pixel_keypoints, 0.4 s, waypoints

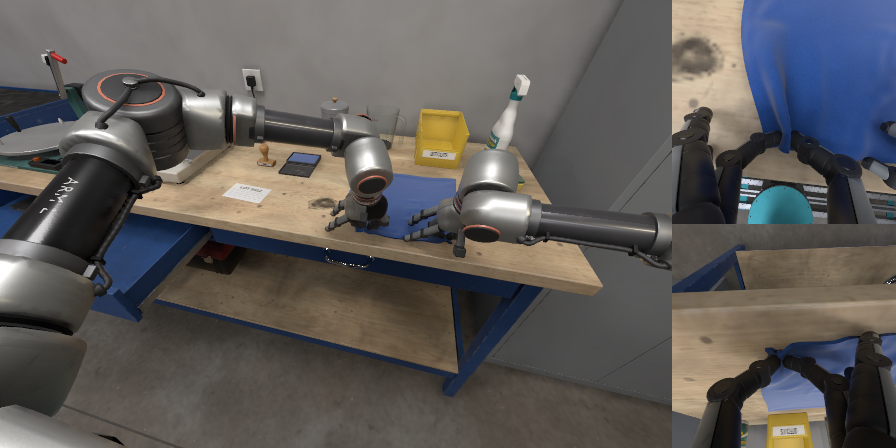R 261 27 635, 7 42 90, -98 -14 14, 1, tips 0 -13 143, 23 89 140, 0 6 143, -23 79 144. L 73 3 666, 7 42 90, 98 13 -14, 3, tips 0 12 142, 23 -85 142, 0 -8 143, -23 -89 140. Base. Camera 602, 0 -76 -65

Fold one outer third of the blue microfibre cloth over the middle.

R621482507608517506603516505t500510496i500500500m500489495r500498501 L531466505532502505526501503t500492498i500505502m500511496r500505503 B500500500
